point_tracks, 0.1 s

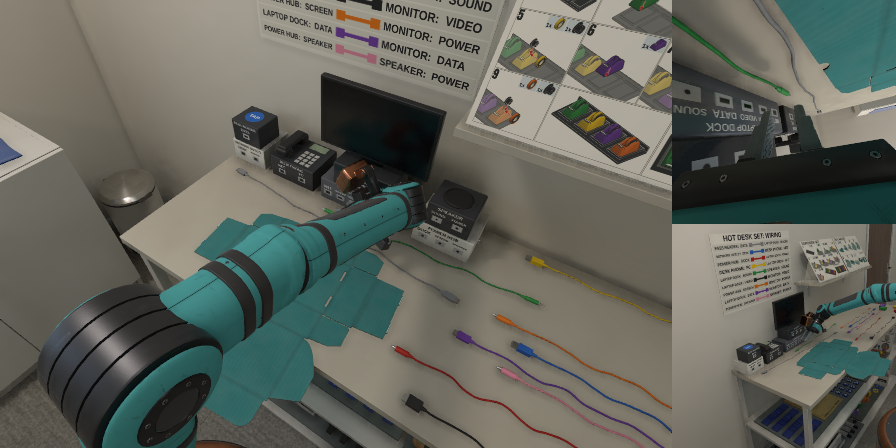R 24 -38 953, -50 0 86, -77 45 -45, 27. Camera 1555, 3 -68 -73
0: (372.7, 206.3, 0.849)
1: (351.6, 204.0, 0.964)
2: (337.4, 212.1, 0.942)

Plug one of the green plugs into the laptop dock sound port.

0: (360.2, 205.6, 0.879)
1: (343.2, 202.8, 0.995)
2: (327.5, 210.7, 0.973)
